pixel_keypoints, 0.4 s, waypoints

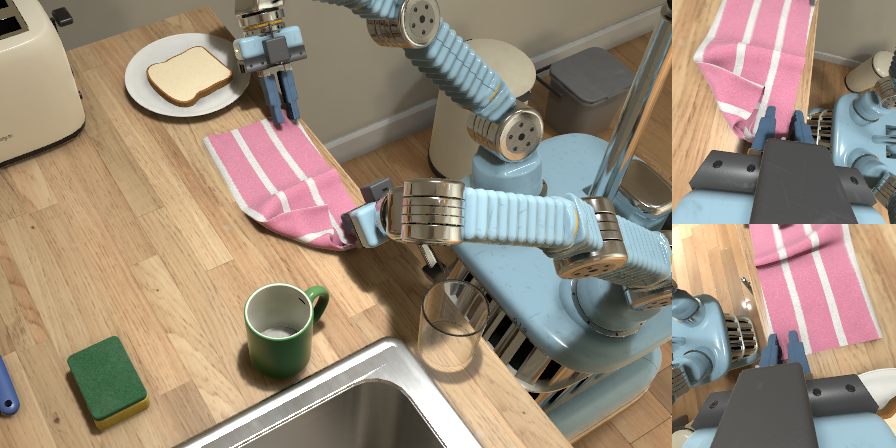R -78 -169 1273, 22 94 26, -91 30 -28, 15. L 34 -8 1145, -34 2 94, 86 -41 31, 24. Camera 1813, 3 -63 -77

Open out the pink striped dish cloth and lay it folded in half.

R424219497453332497436339498 L557489500533484499512499502
